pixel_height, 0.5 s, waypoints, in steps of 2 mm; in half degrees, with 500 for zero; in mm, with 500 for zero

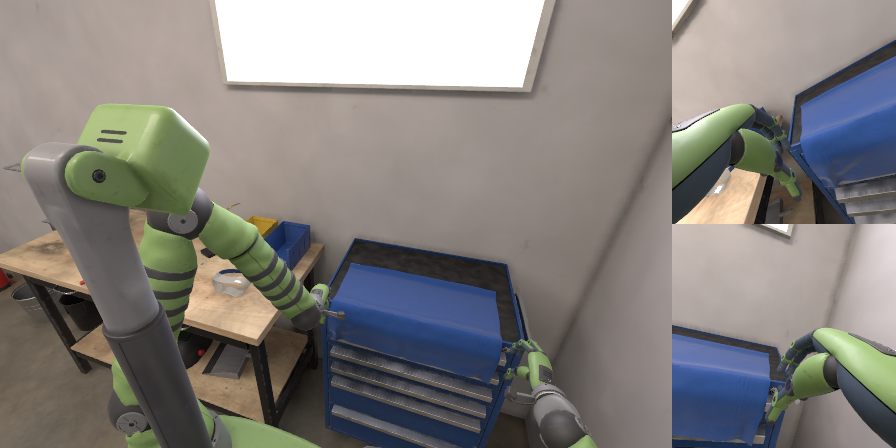R 465 727 550, 1 75 67, 48 -59 65, 53, tips 15 7 146, 23 75 144, 6 75 144. L -44 718 741, 4 93 37, -9 37 -92, 52, tips 14 -7 146, 23 -74 144, 6 -74 144. Camera 1761, 0 48 88, 100 1 0

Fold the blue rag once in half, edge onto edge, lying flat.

R501338524474500493560t500468496i500533500m500533500 L334296526488515502561t501532496i500467499m500467499
